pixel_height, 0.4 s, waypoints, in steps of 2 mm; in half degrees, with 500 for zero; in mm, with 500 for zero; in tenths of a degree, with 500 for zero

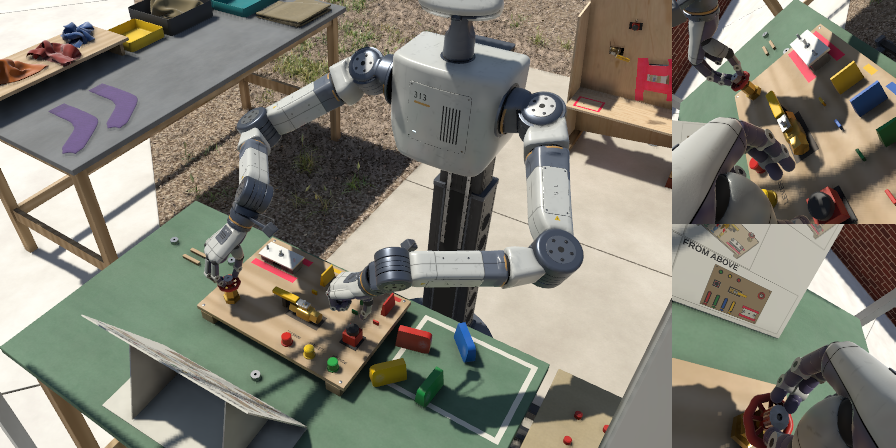R -289 1052 1035, -1 100 1, -82 0 -58, 20, tips 14 30 123, 23 66 125, 6 64 125, -10 43 56, -22 41 51. L 8 1021 897, -1 100 1, 82 1 -57, 41, tips 15 -19 124, 24 -75 126, 7 -74 125, -10 -40 66, -22 -39 60. Base. Camera 2013, -2 65 76, 100 3 0

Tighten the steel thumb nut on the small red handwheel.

R227275481499405499502t501498500i500500500m500501500r500498504l500499504 L351308496500500500501t500500500i500500500m500500500r500500500l500500500 B500500500
